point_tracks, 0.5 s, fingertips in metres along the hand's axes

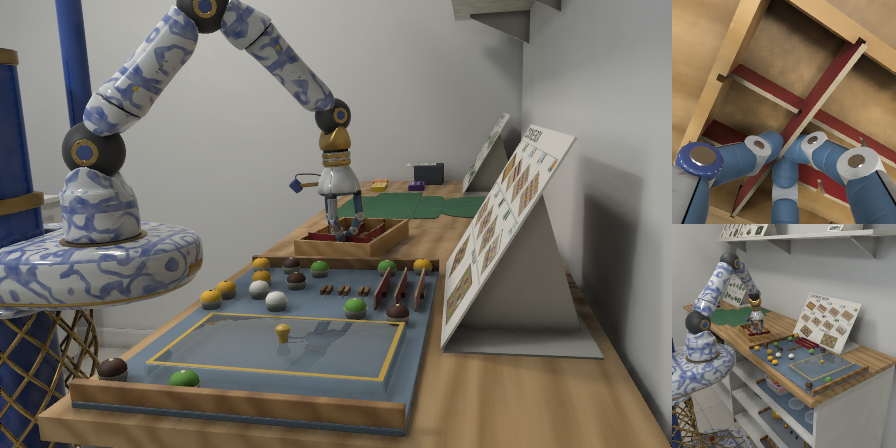R 14 25 1268, 8 98 16, 38 -18 91, 0, tips 0 -9 146, 4 4 145, -6 4 145. Base. Camera 307, -4 -98 -19
0: (337.1, 178.5, 1.249)
1: (339.9, 235.6, 1.259)
2: (343.4, 233.7, 1.277)
3 thumb: (0.000, -0.009, 0.146)
4 index: (0.004, 0.004, 0.145)
5 middle: (-0.006, 0.004, 0.145)
base: (0.000, 0.000, 0.000)

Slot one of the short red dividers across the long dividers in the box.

0: (337.0, 183.1, 1.250)
1: (337.1, 241.4, 1.247)
2: (345.8, 236.7, 1.292)
3 thumb: (0.000, 0.015, 0.130)
4 index: (-0.024, -0.013, 0.119)
5 middle: (0.023, -0.013, 0.120)
